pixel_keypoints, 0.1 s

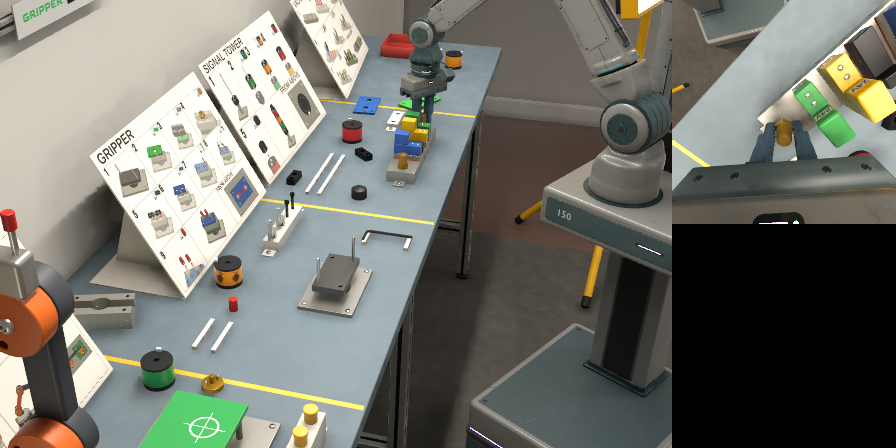R 209 -250 2117, 0 87 50, -80 30 -52, 24. Base. Camera 899, 0 -86 -50

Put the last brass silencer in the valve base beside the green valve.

R587277500588346498581349504 B500500500
